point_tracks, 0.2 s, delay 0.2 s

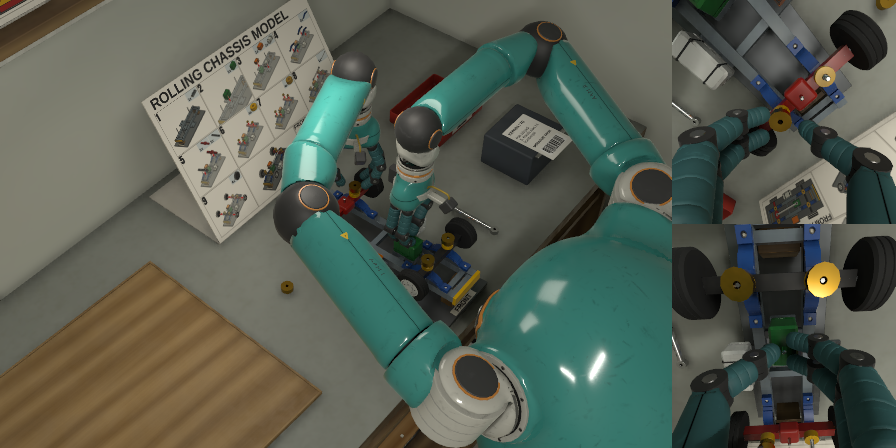R 126 15 1612, 0 68 74, -62 58 -53, 5, tips 0 -12 145, 12 10 145, -12 10 145. L 30 -81 1671, 1 67 74, -100 7 -6, 26, tips 0 22 145, 12 -21 147, -12 -21 146. Base. Camera 1315, -1 -67 -74
0: (412.7, 181.9, 1.523)
1: (412.6, 227.5, 1.618)
2: (404.2, 235.9, 1.605)
3: (0.000, -0.012, 0.145)
4: (0.012, 0.010, 0.145)
5: (-0.012, 0.010, 0.145)
10: (352.5, 126.8, 1.582)
11: (339.3, 178.2, 1.670)
12: (364.8, 176.5, 1.672)
13: (0.000, 0.022, 0.145)
14: (0.012, -0.021, 0.147)
15: (-0.012, -0.021, 0.146)
base: (0.000, 0.000, 0.000)

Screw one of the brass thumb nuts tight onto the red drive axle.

0: (412.3, 185.6, 1.531)
1: (412.1, 231.3, 1.624)
2: (405.4, 238.2, 1.614)
3: (0.000, 0.004, 0.137)
4: (0.012, -0.001, 0.141)
5: (-0.012, -0.001, 0.141)
10: (352.6, 129.6, 1.585)
11: (344.9, 187.4, 1.662)
12: (360.0, 172.5, 1.686)
13: (0.000, 0.021, 0.145)
14: (0.012, -0.020, 0.146)
